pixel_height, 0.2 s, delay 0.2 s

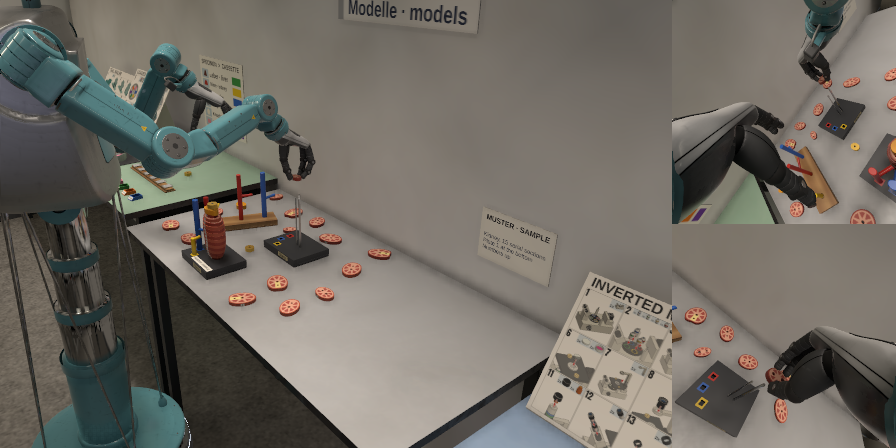R -106 506 1462, 1 100 1, 82 -2 58, 19, tips 15 29 125, 22 63 126, 4 63 125. L -338 414 1550, 0 100 0, -94 0 -33, 96, tips 15 12 123, 21 -106 124, 4 -106 125. Base. Camera 750, 0 41 91, 100 0 0

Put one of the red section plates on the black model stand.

R297171246501500499485t501515496i499490497m500495498 L212131337
